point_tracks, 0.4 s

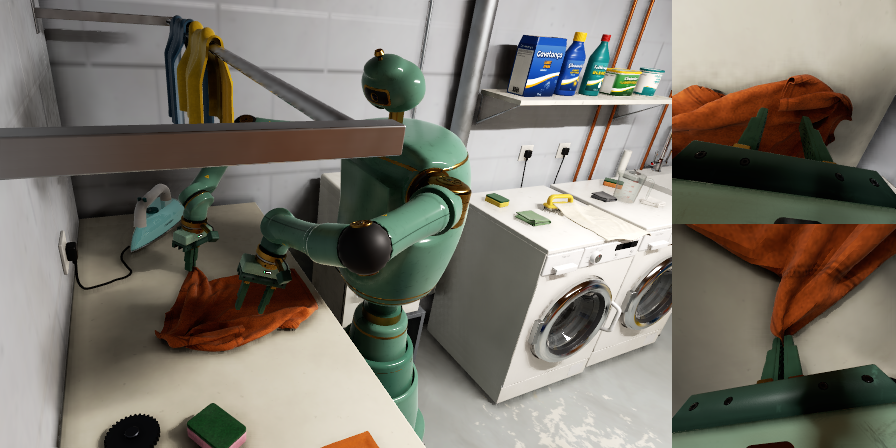R -420 120 1296, -20 90 38, -40 28 -87, 3. L -202 193 1062, -38 88 28, -87 -25 -42, 45. Base. Camera 1638, 9 -89 -44
0: (192.6, 227.4, 1.250)
1: (191.9, 263.3, 1.306)
2: (186.4, 266.2, 1.286)
10: (266.7, 261.2, 1.029)
11: (236.0, 302.3, 1.048)
12: (262.3, 307.1, 1.076)
base: (0.000, 0.000, 0.000)

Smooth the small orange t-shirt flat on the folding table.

0: (192.8, 227.4, 1.250)
1: (191.9, 263.4, 1.306)
2: (186.8, 266.1, 1.287)
10: (259.6, 265.1, 1.028)
11: (231.9, 307.6, 1.051)
12: (259.9, 310.0, 1.080)
